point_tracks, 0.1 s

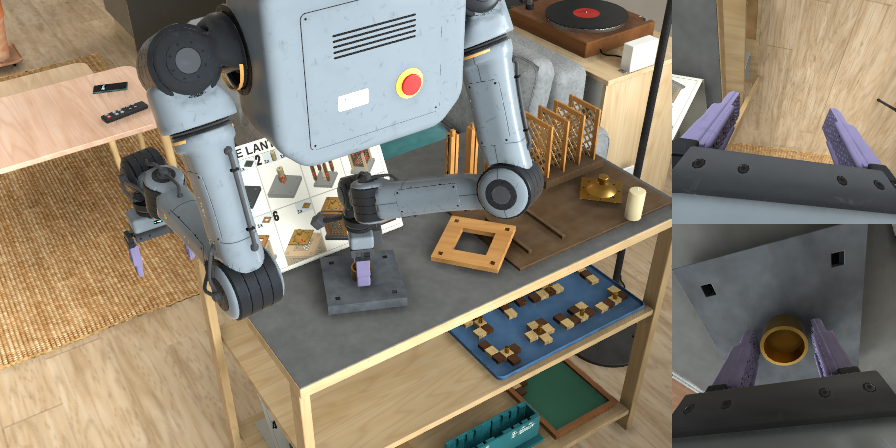R 56 102 1737, 6 81 59, -8 -58 81, 58. L -339 70 1569, 5 81 59, -87 32 -36, 94. Base. Camera 1966, -5 -81 -59
0: (358.5, 225.2, 1.666)
1: (362.8, 281.0, 1.705)
2: (358.8, 258.5, 1.768)
10: (152.1, 208.5, 1.498)
11: (135.6, 268.2, 1.548)
12: (190.6, 248.7, 1.589)
base: (0.000, 0.000, 0.000)

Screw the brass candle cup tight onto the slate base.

0: (358.8, 225.0, 1.667)
1: (369.1, 279.4, 1.708)
2: (353.0, 259.6, 1.766)
10: (152.3, 208.6, 1.499)
11: (135.8, 268.3, 1.548)
12: (190.8, 248.8, 1.590)
